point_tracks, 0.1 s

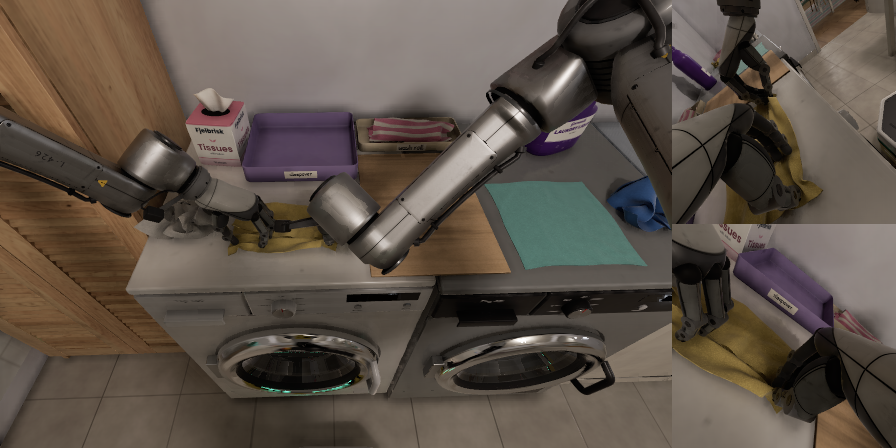R -12 29 663, -1 65 76, -2 -76 65, 0, tips 18 46 132, 25 60 134, 6 59 134, -11 56 132. L -182 33 676, 2 65 76, -100 5 -2, 40, tips 14 -22 134, 25 -78 136, 7 -79 135, -11 -78 132. Base. Head 0 49. Camera 548, 0 -66 -75
0: (328.6, 195.1, 0.573)
1: (329.2, 241.2, 0.657)
2: (329.1, 233.5, 0.670)
3: (0.018, 0.046, 0.132)
4: (0.025, 0.060, 0.134)
5: (0.006, 0.059, 0.134)
6: (-0.011, 0.056, 0.132)
10: (232.4, 197.8, 0.585)
11: (232.6, 239.7, 0.675)
12: (261.8, 238.2, 0.676)
13: (0.014, -0.022, 0.134)
14: (0.025, -0.078, 0.136)
15: (0.007, -0.079, 0.135)
16: (-0.011, -0.078, 0.132)
base: (0.000, 0.000, 0.000)
head: (0.000, 0.851)

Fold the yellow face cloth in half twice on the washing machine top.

3: (0.019, 0.058, 0.127)
4: (0.023, 0.051, 0.131)
5: (0.006, 0.057, 0.133)
10: (234.0, 199.3, 0.588)
11: (239.3, 240.6, 0.679)
12: (258.0, 239.6, 0.679)
13: (0.015, -0.040, 0.131)
14: (0.024, -0.068, 0.134)
15: (0.007, -0.073, 0.134)
16: (-0.011, -0.073, 0.132)
